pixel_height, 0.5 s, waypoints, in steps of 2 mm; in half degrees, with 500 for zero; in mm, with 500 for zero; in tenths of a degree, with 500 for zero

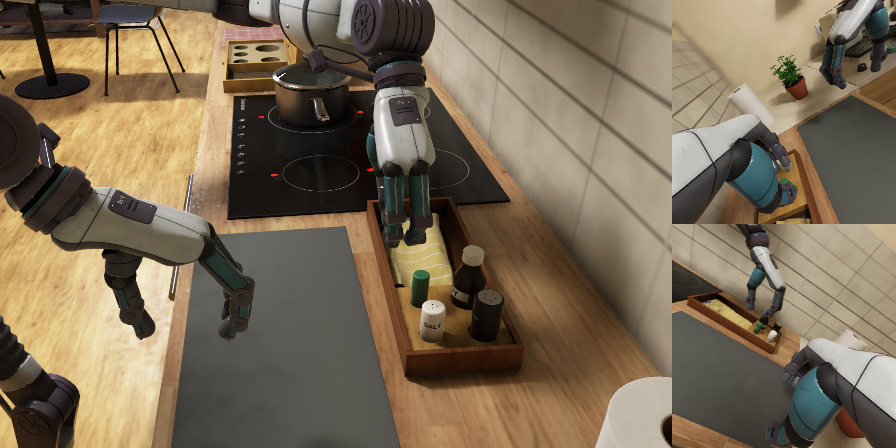R -157 430 498, 10 100 1, 99 -10 3, 68, tips 21 13 154, 30 102 154, 6 102 154. L 75 426 674, 1 100 -5, -18 5 98, 28, tips 21 -34 154, 30 -82 154, 6 -82 155. Base. Camera 1483, 0 53 85, 100 0 0

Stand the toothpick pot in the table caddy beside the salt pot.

R185317526500499500501t500500500i500500500m500500500 L375212533501494500512t500508500i499492500m500492500 B499500500
